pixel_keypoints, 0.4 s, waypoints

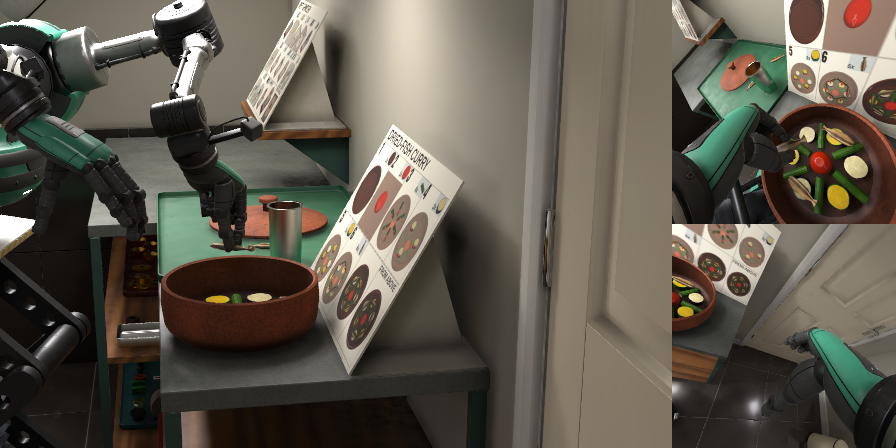R -288 2 1242, 1 96 27, 100 2 -9, 96, tips 15 -12 123, 21 106 124, 4 106 125, -13 107 122, -28 104 102. L -156 25 1610, 9 99 13, -31 15 -94, 6, tips 15 -32 125, 16 -61 126, 6 -45 63, -11 -43 56, -22 -42 51. Base. Camera 582, 0 -96 -27

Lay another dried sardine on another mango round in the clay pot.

R246349500206499500302502500t500500500i500500500 L377447450382573450389570447t501490498i500509497m500500500r500500500l501500500 B500500500
